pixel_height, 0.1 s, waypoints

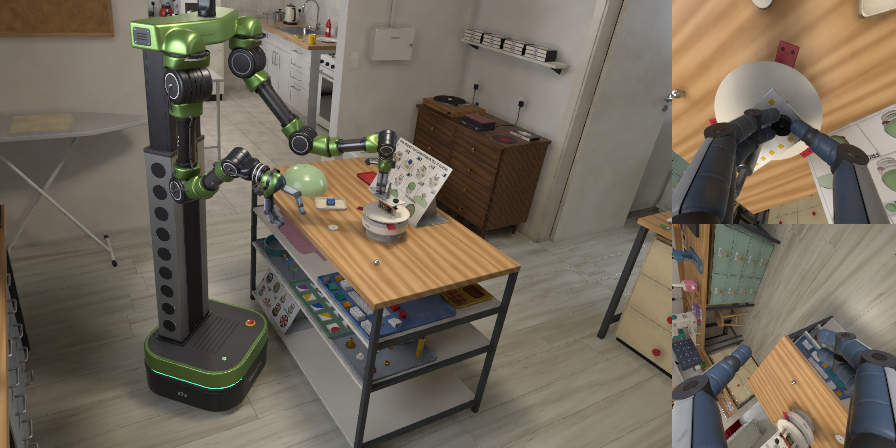R -76 766 1480, 56 78 -29, -75 62 22, 72, tips 0 -45 145, 12 44 147, -12 44 147. L 269 909 2057, -2 100 -7, 20 7 98, 13, tips 0 15 144, 12 -13 145, -12 -16 146. Base. Camera 1093, 4 47 88, 100 -9 0

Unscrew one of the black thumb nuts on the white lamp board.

R289215327500499500501t500500500i500500500m500500500 L381189184500521500487t500501500i500499500m500499500 B500500500
